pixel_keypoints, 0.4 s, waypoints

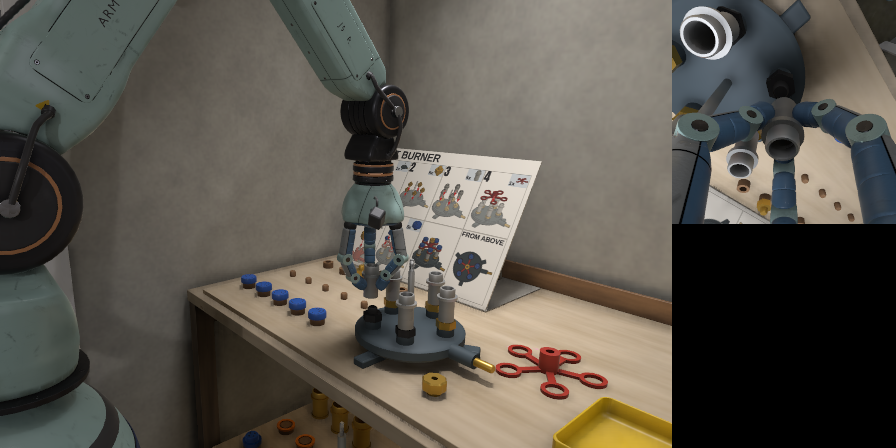R 54 84 786, 0 97 22, -86 -12 49, 17, tips 0 -17 147, 14 8 146, -15 9 147. Camera 379, 0 -97 -23

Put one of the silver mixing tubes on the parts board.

R522459599527564600515561590t500510495i489494494m513492493
